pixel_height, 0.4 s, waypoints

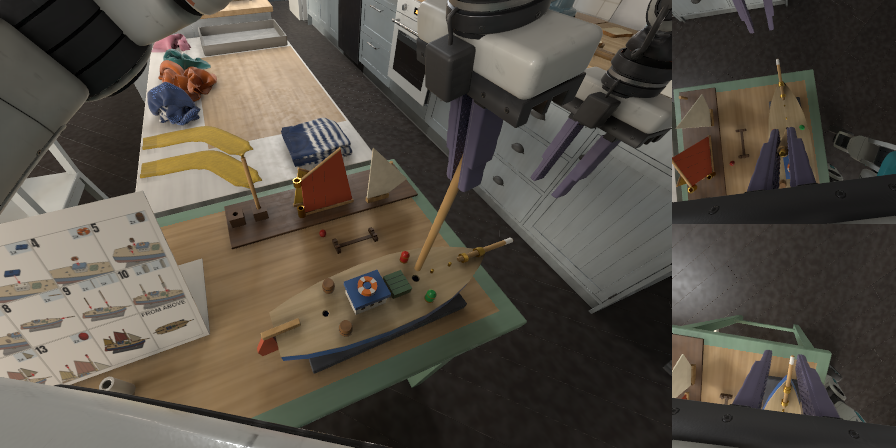R 382 333 370, -1 100 1, 37 1 -93, 36. L 151 216 254, 25 96 10, 37 0 -93, 11. Base. Head 9 51. Camera 572, 0 77 63, 100 0 0

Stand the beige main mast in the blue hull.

R550181239500500500500 L463184340500500500497
